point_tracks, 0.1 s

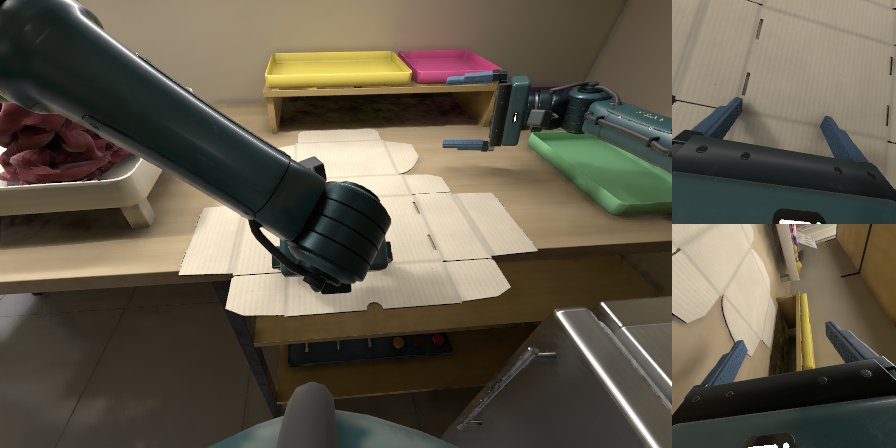R 223 -212 573, -92 -10 37, -16 -77 -61, 110. L -8 52 423, -5 22 97, 100 -6 7, 110. Base. Head -4 42. Camera 339, 0 -74 -67
0: (522.0, 111.1, 0.529)
1: (447.7, 144.9, 0.613)
2: (452.9, 77.4, 0.534)
10: (333.0, 248.2, 0.306)
11: (374.0, 256.7, 0.428)
12: (283.2, 262.7, 0.419)
base: (0.000, 0.000, 0.000)
head: (-0.071, 0.732)

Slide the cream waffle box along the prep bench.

0: (521.9, 111.2, 0.529)
1: (447.7, 145.0, 0.613)
2: (452.8, 77.4, 0.534)
10: (333.8, 257.2, 0.300)
11: (375.4, 264.2, 0.421)
12: (283.2, 270.2, 0.413)
